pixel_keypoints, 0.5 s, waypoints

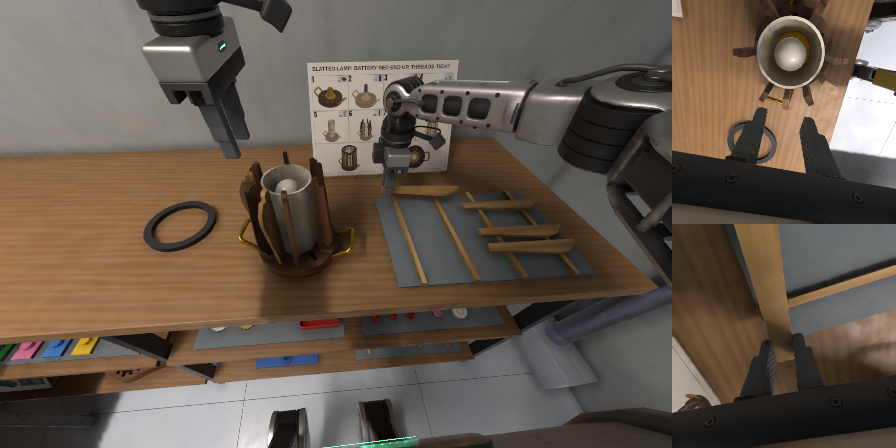R 129 -92 575, 0 69 72, 0 72 -69, 20. L -141 -119 319, 0 61 79, -3 79 -61, 36. Base. Head -5 48. Camera 427, 0 -67 -74

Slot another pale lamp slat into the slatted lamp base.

R573364429563445384562450403 L392189331434383450458338399 B500500500
